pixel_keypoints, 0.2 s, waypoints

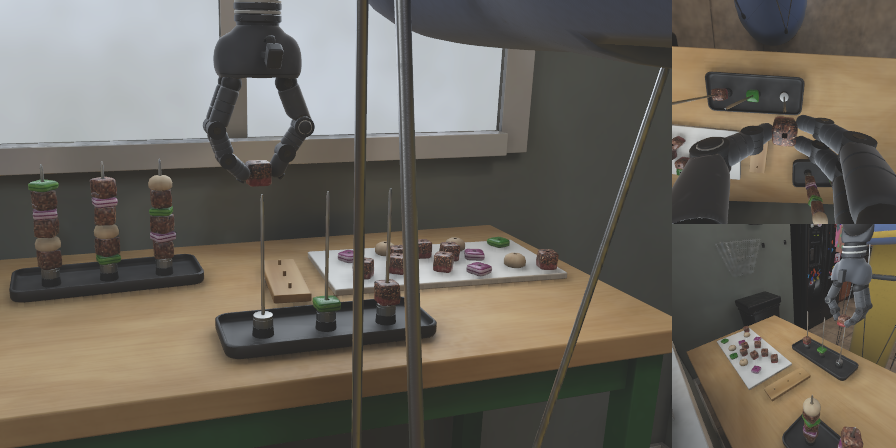R -102 -80 951, -2 97 26, -96 6 -29, 26, tips 0 -24 176, 15 25 178, -15 24 178. Camera 414, 2 -97 -26

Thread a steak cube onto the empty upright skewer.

R424272491437410489412411493t500507497i500495499m500495499
